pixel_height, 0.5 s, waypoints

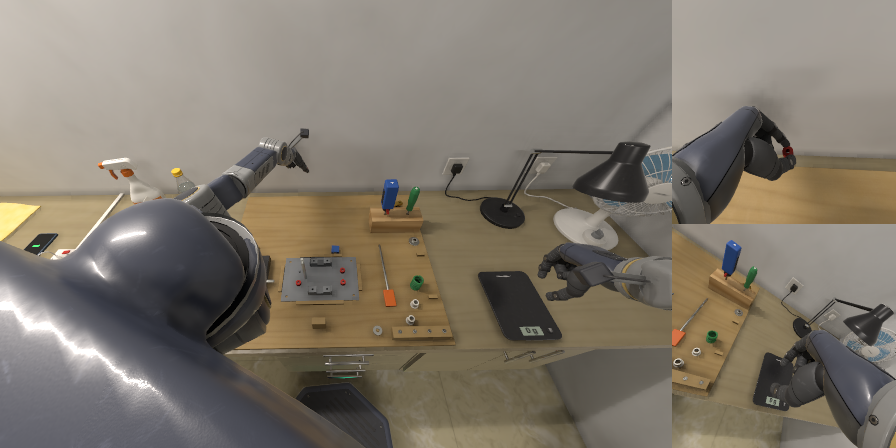R 411 432 211, 0 100 0, 17 0 99, 17, tips 15 24 125, 15 69 126, 6 43 74, -10 40 66, -22 40 59. L -120 571 761, 45 87 20, 39 1 -92, 5, tips 15 -31 124, 16 -58 126, 7 -44 66, -10 -41 59, -22 -41 53. Base. Head 40 50. Camera 759, 0 77 64, 100 0 0

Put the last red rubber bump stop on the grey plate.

R547283327500500500499t500500500i500500500m500500500r500500500l500500500 L304166188500500500495t501493498i501507498m500500501r500500500l500500500 B422581543
